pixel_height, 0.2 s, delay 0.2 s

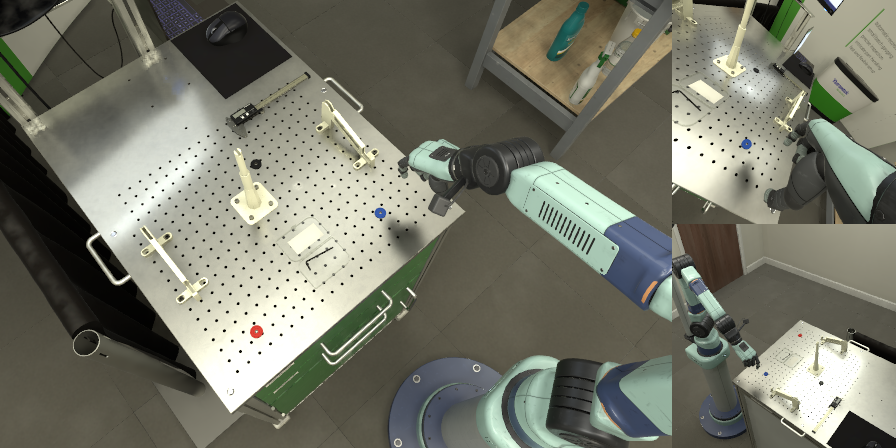R 162 809 438, 0 100 0, -66 0 76, 47, tips 15 4 124, 15 89 124, 6 44 74, -10 40 66, -21 39 60. Camera 914, 0 91 41, 100 -1 0

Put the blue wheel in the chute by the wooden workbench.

R397198059500500500489t500509486i500492487m500500501r500500501l500500500
